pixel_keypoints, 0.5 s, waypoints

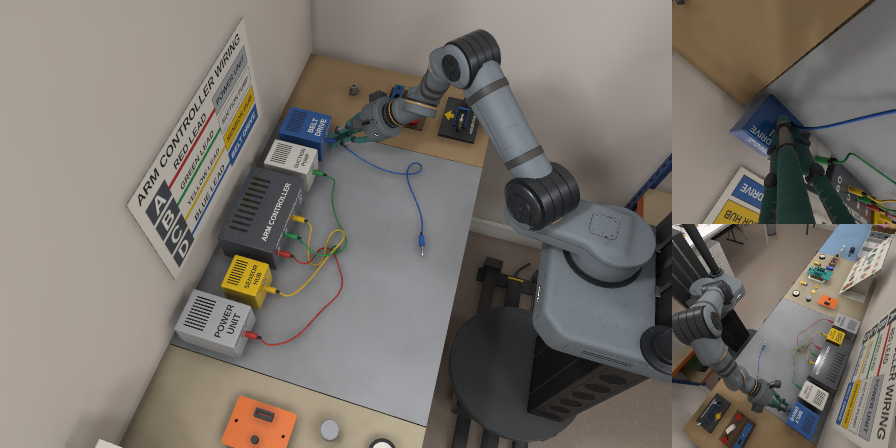R 1 -233 1426, -67 17 72, 67 55 50, 16. Camera 1963, -1 -51 -86

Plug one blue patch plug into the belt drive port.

R532352500494362497507381502
